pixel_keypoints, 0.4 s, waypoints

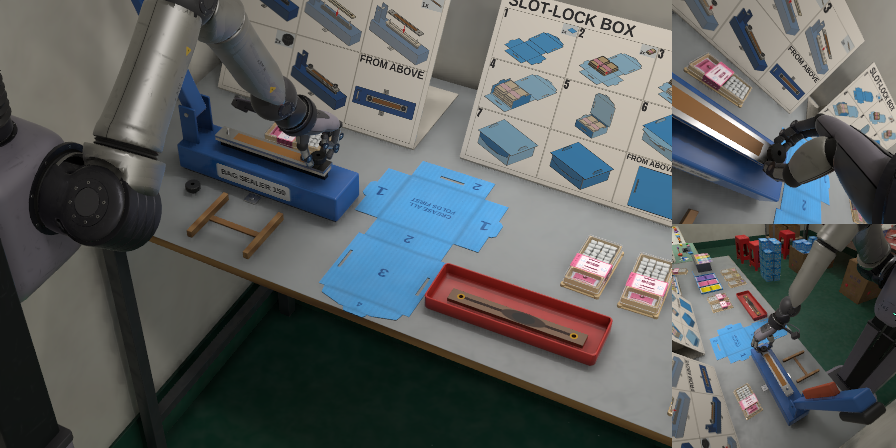R -29 -111 1840, 3 74 67, 70 -49 52, 24, tips 14 21 104, 20 58 105, 5 57 104, -8 36 47. Camera 1239, -3 -75 -67

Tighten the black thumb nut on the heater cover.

R479309500469409498493387502t500494500i500505500m500506500r500498506
